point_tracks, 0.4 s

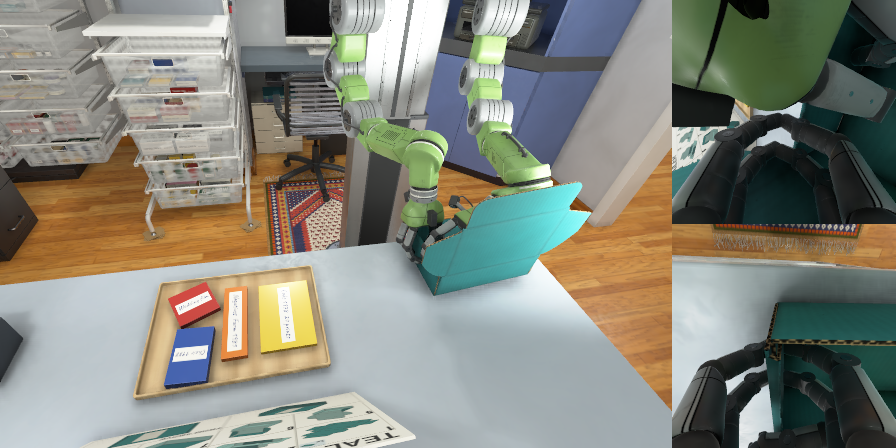R 207 74 824, 8 88 46, 97 -18 19, 3, tips 19 -14 143, 18 5 139, -18 4 139, -18 -15 144. L 210 78 734, -74 65 17, 55 44 71, 0, tips 18 2 144, 18 -7 146, -18 -10 148, -18 -3 142. Base. Camera 1500, 5 -75 -65
0: (421.8, 208.9, 0.769)
1: (415.5, 254.3, 0.822)
2: (424.2, 252.4, 0.826)
3: (0.019, -0.014, 0.143)
4: (0.018, 0.005, 0.139)
5: (-0.018, 0.004, 0.139)
6: (-0.018, -0.015, 0.144)
10: (476.0, 222.7, 0.714)
11: (433.0, 260.4, 0.741)
12: (429.8, 257.0, 0.727)
13: (0.018, 0.002, 0.144)
14: (0.018, -0.007, 0.146)
15: (-0.018, -0.010, 0.148)
16: (-0.018, -0.003, 0.142)
base: (0.000, 0.000, 0.000)

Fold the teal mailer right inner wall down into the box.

0: (421.0, 211.2, 0.774)
1: (415.1, 255.8, 0.828)
2: (422.7, 254.2, 0.832)
3: (0.019, 0.004, 0.134)
4: (0.018, -0.013, 0.129)
5: (-0.018, -0.018, 0.125)
6: (-0.018, 0.015, 0.126)
10: (472.3, 231.3, 0.731)
11: (430.4, 267.6, 0.760)
12: (427.2, 264.5, 0.745)
13: (0.018, -0.023, 0.127)
14: (0.018, 0.034, 0.116)
15: (-0.018, 0.036, 0.114)
16: (-0.018, -0.034, 0.117)
